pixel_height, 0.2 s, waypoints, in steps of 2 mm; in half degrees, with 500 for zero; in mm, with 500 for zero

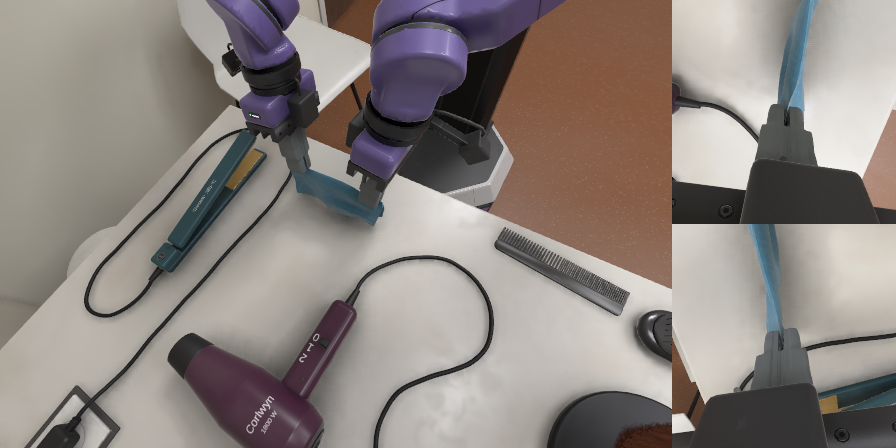R -103 388 302, 2 97 -23, -51 -19 -84, 2. L 4 390 238, -21 97 -9, 51 19 84, 2. Camera 1241, -10 89 44, 99 12 0

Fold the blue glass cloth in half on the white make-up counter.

R305163415490500506499 L375194415489500507499
